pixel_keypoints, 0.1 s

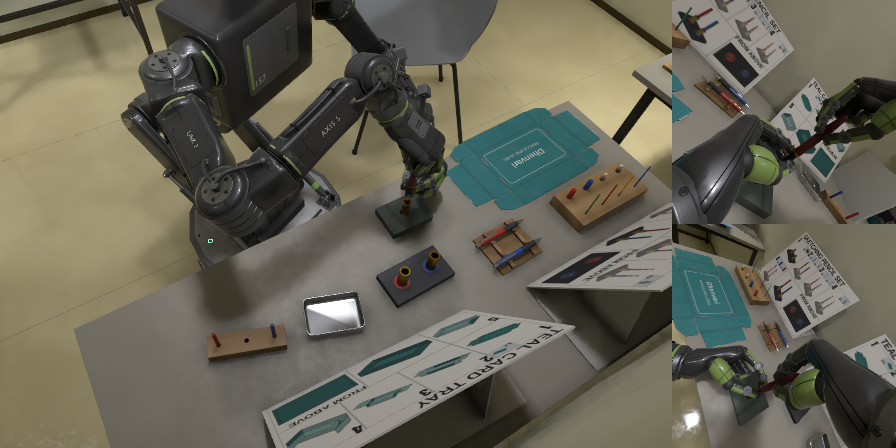R 151 -107 942, -3 54 84, 93 33 -18, 3, tips 16 36 124, 24 54 125, 7 55 125, -10 43 56, -22 41 51. L 151 -73 1011, -59 67 -45, -81 -51 30, 5, tips 16 -36 125, 25 -56 126, 7 -55 125, -10 -43 56, -22 -42 51. Base. Camera 1640, 3 -54 -84

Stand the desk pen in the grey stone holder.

R590348500574413499584416502t502525490i497488495m498487493r500500500l501499501 L602391500569441499577448501t503469486i495516493m499513493r500500500l500501500
